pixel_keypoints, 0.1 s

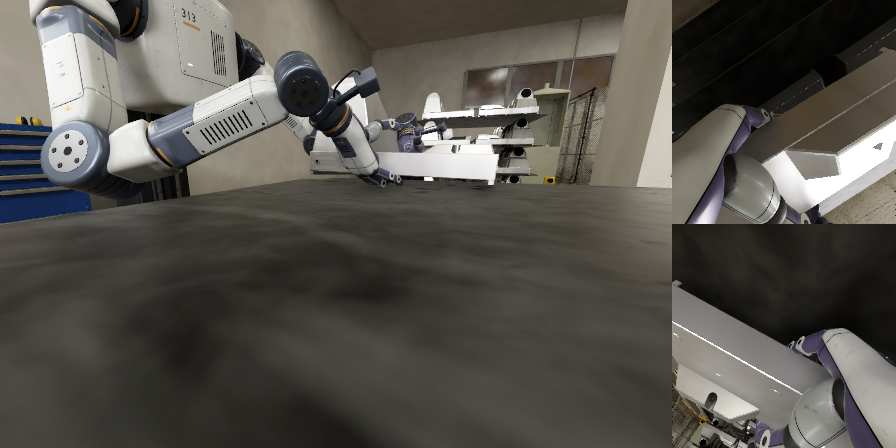R 112 -141 536, 73 -23 64, 9 97 24, 78, tips 15 5 124, 21 109 123, 4 88 125, -13 89 121, -28 97 105. L 211 -177 719, -21 15 -97, -8 -99 -13, 96, tips 15 12 123, 21 -117 119, 4 -106 126, -12 -107 121, -28 -110 99. Base. Camera 767, 0 -97 -24

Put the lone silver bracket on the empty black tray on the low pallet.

R514373499556333499558398495t500506500i500497502m500495500r500494500l500489504 L576387486579344485582410480t500500500i501519508m500500500r500500500l499505503 B500500500
